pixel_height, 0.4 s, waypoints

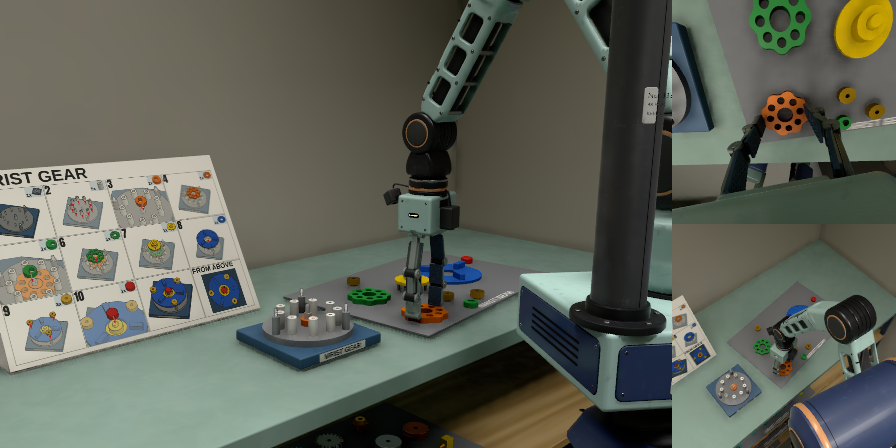R 150 349 1105, 0 100 0, 57 0 82, 70. Base. Camera 386, 0 19 98, 100 0 0

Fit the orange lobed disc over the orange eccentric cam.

R424300035499500500515 B500500500
